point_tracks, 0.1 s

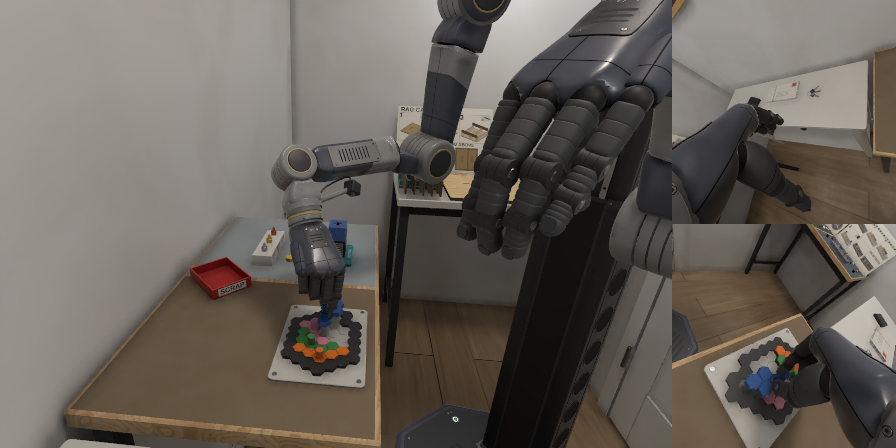R -16 134 663, -2 92 40, 41 37 -84, 0, tips 16 37 124, 16 58 125, 7 45 63, -10 43 56, -22 42 51. L 139 -10 275, -3 92 39, 85 -19 50, 96, tips 15 12 123, 21 -106 124, 4 -106 125, -13 -107 122, -28 -104 102. Base. Camera 443, 3 -92 -39
0: (325.9, 238.4, 0.616)
1: (323.1, 299.1, 0.672)
2: (327.7, 305.5, 0.655)
3: (0.016, 0.037, 0.124)
4: (0.016, 0.058, 0.125)
5: (0.007, 0.045, 0.063)
6: (-0.010, 0.043, 0.056)
7: (-0.022, 0.042, 0.051)
10: (579.2, 16.0, 0.227)
11: (577.6, 195.9, 0.303)
12: (477.8, 224.5, 0.246)
13: (0.015, 0.012, 0.123)
14: (0.021, -0.106, 0.124)
15: (0.004, -0.106, 0.125)
16: (-0.013, -0.107, 0.122)
17: (-0.028, -0.104, 0.102)
base: (0.000, 0.000, 0.000)

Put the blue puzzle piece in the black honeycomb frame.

0: (325.9, 243.4, 0.619)
1: (323.0, 303.4, 0.675)
2: (327.7, 309.8, 0.658)
3: (0.018, 0.051, 0.119)
4: (0.018, 0.045, 0.120)
6: (-0.011, 0.043, 0.056)
7: (-0.021, 0.042, 0.051)
10: (579.2, 16.0, 0.227)
11: (577.5, 195.9, 0.303)
12: (477.7, 224.4, 0.246)
